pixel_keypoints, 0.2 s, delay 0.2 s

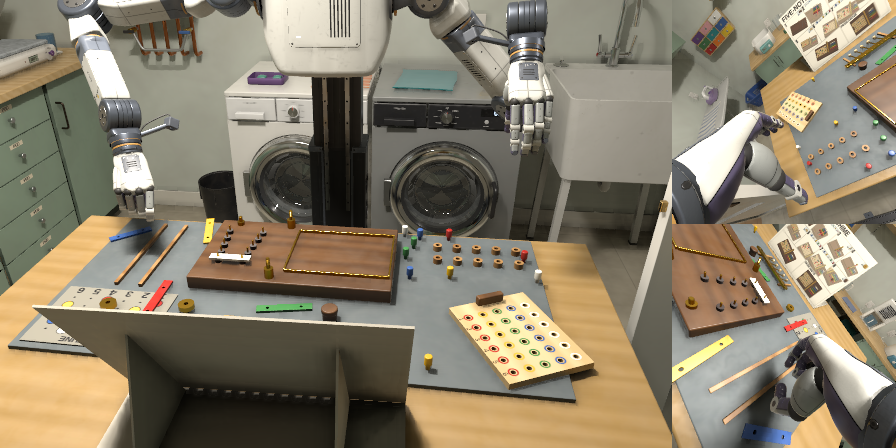R -398 -14 1212, 2 88 48, 38 44 -81, 15, tips 17 26 106, 17 68 107, 6 44 74, -10 40 66, -22 39 59. L 335 -163 1072, 2 88 48, 12 -48 87, 96, tips 15 12 123, 21 -106 124, 4 -106 125, -13 -107 122, -28 -104 102. Base. Camera 1490, -2 -88 -48

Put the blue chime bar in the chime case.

R286412532295482531299493529t500500500i501500500m500500499r500500500l500500500 L684275500 B500500500
